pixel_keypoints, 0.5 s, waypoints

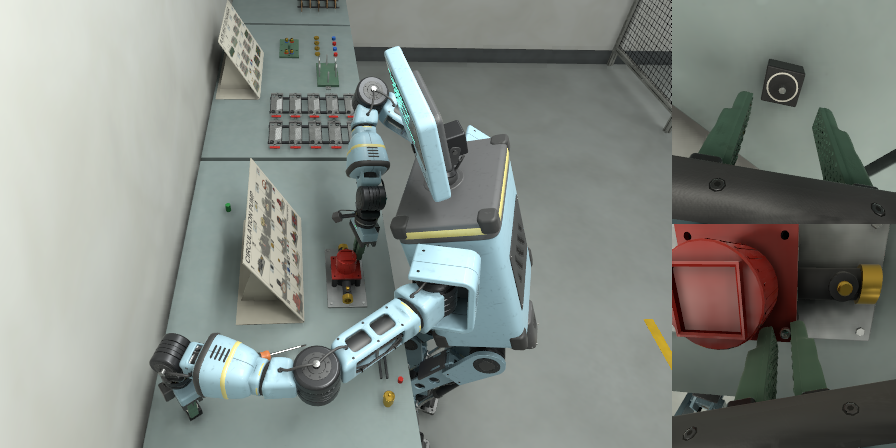R 65 91 1605, -16 79 60, -28 -62 73, 12. L -351 423 1251, -4 71 70, 61 57 -55, 50. Base. Camera 1260, 4 -71 -70

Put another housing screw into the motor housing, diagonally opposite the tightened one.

R529466506526519505520507508 L342726500359781500345748500 B500500500
